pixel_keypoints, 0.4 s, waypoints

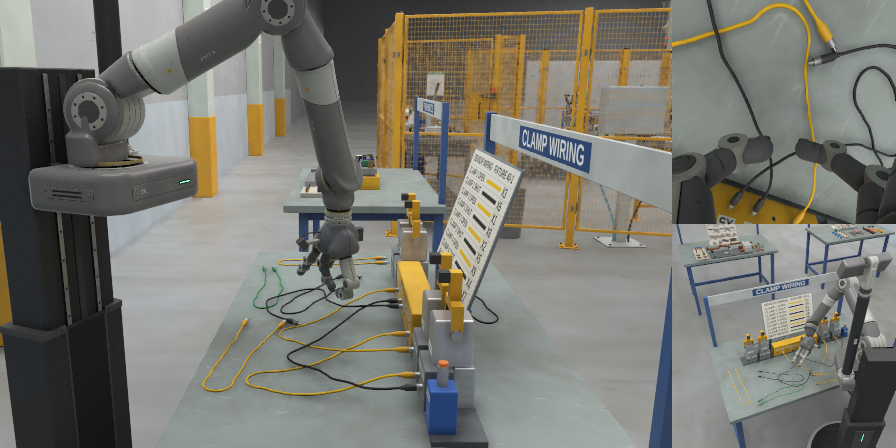R 0 159 1439, -2 95 32, -48 -29 83, 21, tips 0 -23 158, 30 125 157, 0 21 160, -30 122 159. Base. Camera 1409, 0 -97 -22

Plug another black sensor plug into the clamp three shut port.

R442538507451615501435609496t500500500i500500500m500500500r500503497 B500500500
